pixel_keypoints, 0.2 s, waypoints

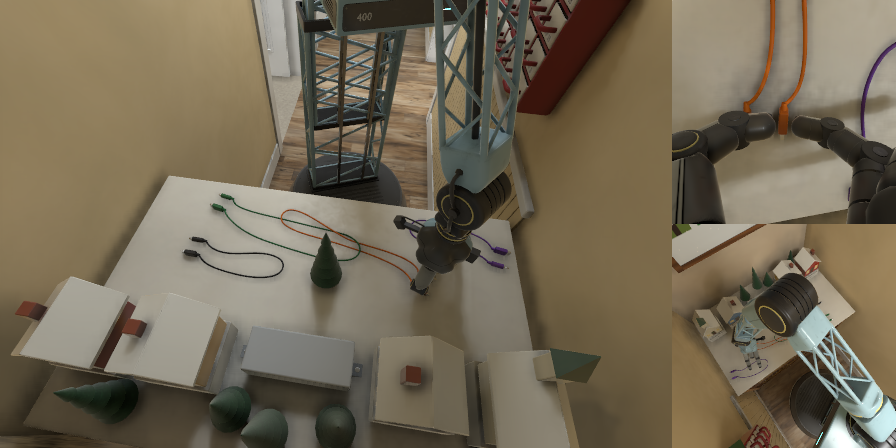R 203 107 713, -3 54 84, 51 -71 48, 14, tips 0 -20 158, 30 125 157, 0 17 160, -30 125 157. Base. Camera 676, 2 -54 -84

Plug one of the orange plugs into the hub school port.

R603534511584579510589562509t500500500i500501500m500500500r500501500
